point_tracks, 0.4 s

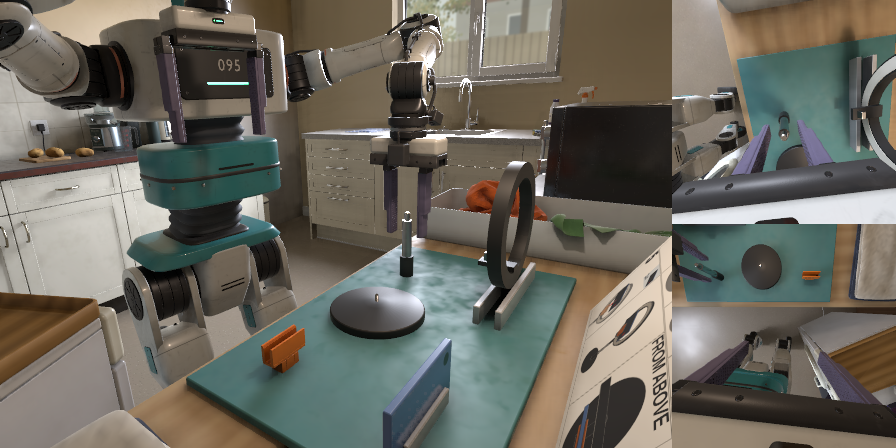R -177 -145 644, 4 96 29, -70 23 -67, 128. L 132 7 772, 4 96 29, 81 14 -57, 50. Base. Camera 1161, -4 -96 -29
0: (211.4, 46.1, 0.609)
1: (260.1, 126.0, 0.693)
2: (175.1, 133.5, 0.594)
10: (406.6, 162.6, 0.737)
11: (423.1, 229.7, 0.752)
12: (389.2, 224.1, 0.792)
base: (0.000, 0.000, 0.000)

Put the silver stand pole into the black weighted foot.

0: (211.4, 46.4, 0.609)
1: (260.2, 126.3, 0.693)
2: (175.1, 133.9, 0.594)
10: (406.7, 177.5, 0.746)
11: (423.1, 243.5, 0.760)
12: (389.6, 237.4, 0.800)
